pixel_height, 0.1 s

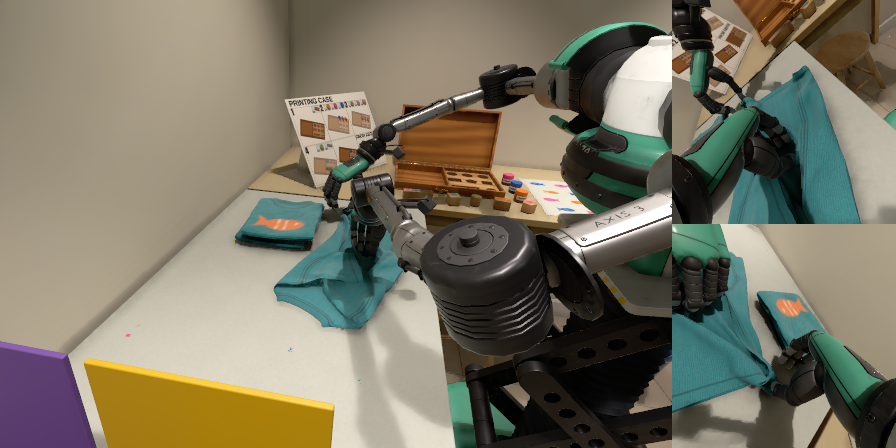R 39 398 864, -7 100 -4, -88 -9 -46, 31, tips 15 24 124, 21 70 125, 4 69 125, -13 70 121, -27 72 110. L 103 423 669, -1 100 1, -14 1 -99, 18, tips 15 -31 124, 21 -64 125, 4 -64 125, -13 -59 122, -27 -61 109. Base. Camera 438, 2 47 88, 100 -5 0

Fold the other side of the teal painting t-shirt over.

R342205040500500500499t500500500i500500500m500501500r500500500l500501500 L371252013499500500501t500501501i500500500m500500500l500500500 B500500500
